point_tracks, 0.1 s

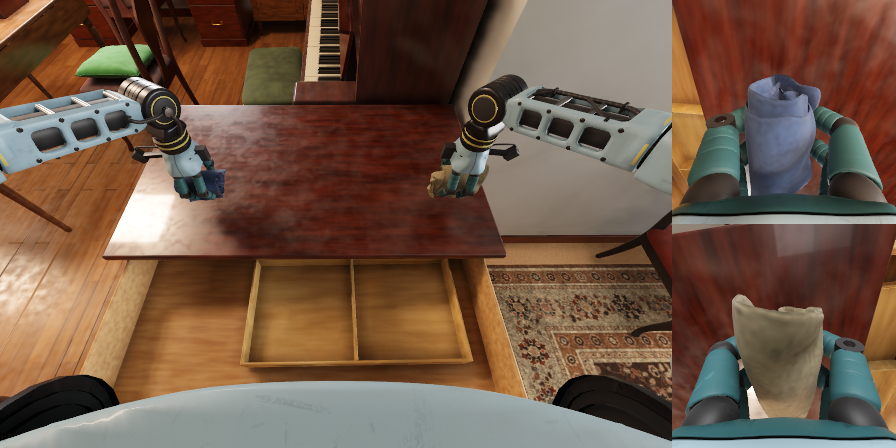R 268 -88 649, 0 52 85, -10 85 -52, 17, tips 18 -15 131, 19 18 131, -19 18 131, -19 -17 131. L -306 -81 646, 0 53 85, -10 -85 52, 17, tips 19 16 131, 19 -17 131, -19 -19 131, -19 19 131. Base. Head 0 58. Camera 706, 0 -53 -85
0: (471.2, 146.5, 0.547)
1: (449.0, 179.3, 0.659)
2: (450.9, 191.7, 0.639)
3: (0.018, -0.015, 0.131)
4: (0.019, 0.018, 0.131)
5: (-0.019, 0.018, 0.131)
6: (-0.019, -0.017, 0.131)
10: (178.6, 148.9, 0.544)
11: (204.4, 181.8, 0.655)
12: (202.1, 194.1, 0.636)
13: (0.019, 0.016, 0.131)
14: (0.019, -0.017, 0.131)
15: (-0.019, -0.019, 0.131)
16: (-0.019, 0.019, 0.131)
base: (0.000, 0.000, 0.000)
head: (0.000, 1.013)

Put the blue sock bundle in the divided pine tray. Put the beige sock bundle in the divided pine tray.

0: (465.2, 170.5, 0.514)
1: (442.3, 200.2, 0.626)
2: (444.3, 213.2, 0.609)
3: (0.018, -0.014, 0.130)
4: (0.019, 0.016, 0.131)
5: (-0.019, 0.017, 0.131)
6: (-0.019, -0.016, 0.131)
10: (196.6, 167.9, 0.517)
11: (220.6, 198.3, 0.629)
12: (218.6, 211.2, 0.611)
14: (0.019, -0.016, 0.131)
15: (-0.019, -0.018, 0.130)
16: (-0.019, 0.017, 0.131)
